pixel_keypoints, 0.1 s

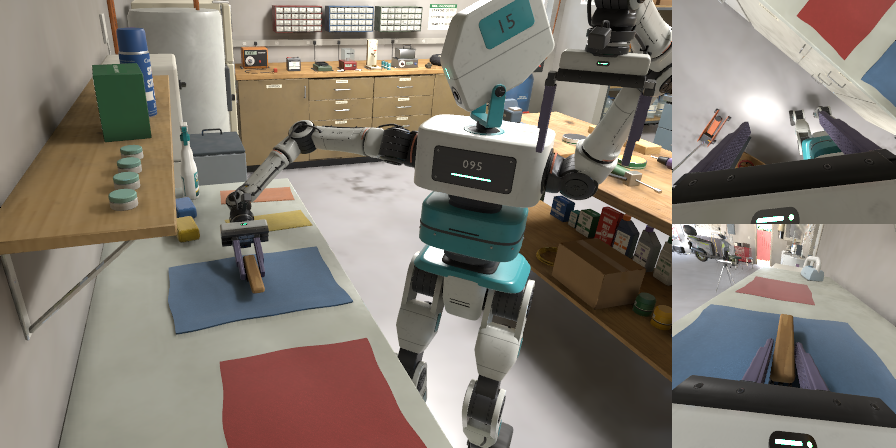R -219 127 1330, 26 73 -64, -96 11 -27, 40. L 435 -129 895, -2 90 43, -88 -22 41, 128. Camera 723, 2 -90 -43

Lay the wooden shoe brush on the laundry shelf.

R408502488419552483412553491 L760286500
